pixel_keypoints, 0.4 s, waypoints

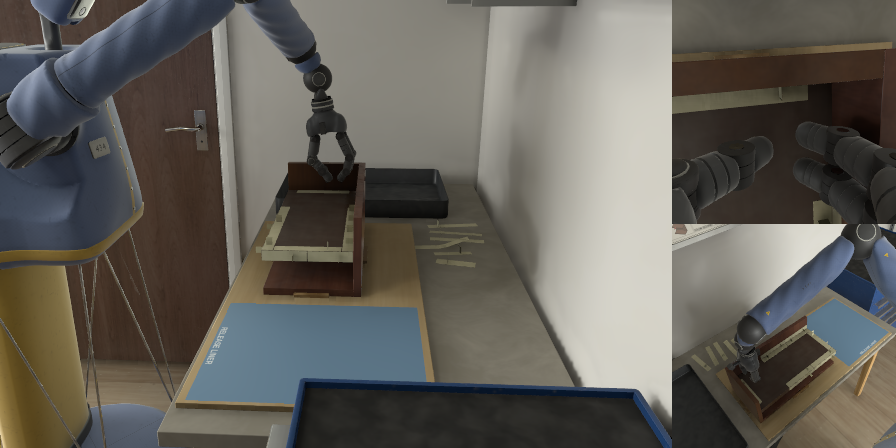R -3 -139 1731, 17 94 31, 97 -10 -24, 16, tips 0 -20 177, 15 18 178, -15 19 178. Base. Camera 649, 0 -94 -34

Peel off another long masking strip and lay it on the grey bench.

R491369510494432510503431511t500506498i500496499m500497499 B500500500
